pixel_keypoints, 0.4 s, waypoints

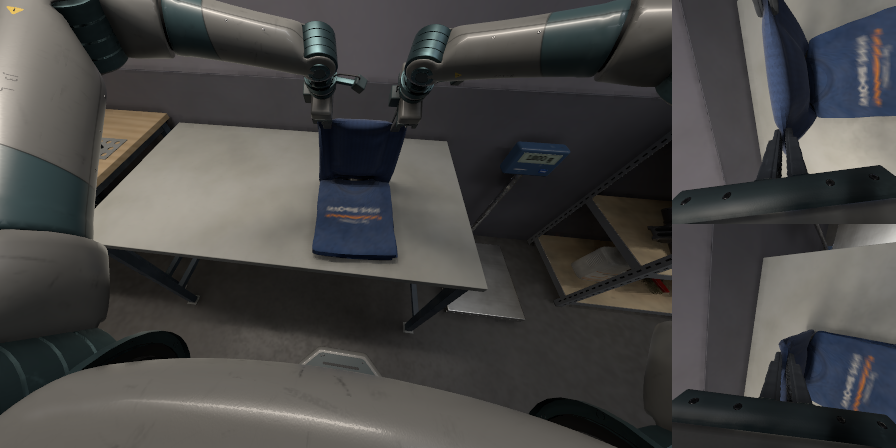R 175 -290 659, 3 3 100, -5 100 -3, 9. L -26 -305 669, 3 3 100, -5 100 -3, 8. Base. Camera 683, 0 -59 -81

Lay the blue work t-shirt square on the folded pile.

R565429504555432501555442505 L484420503488436504488426500
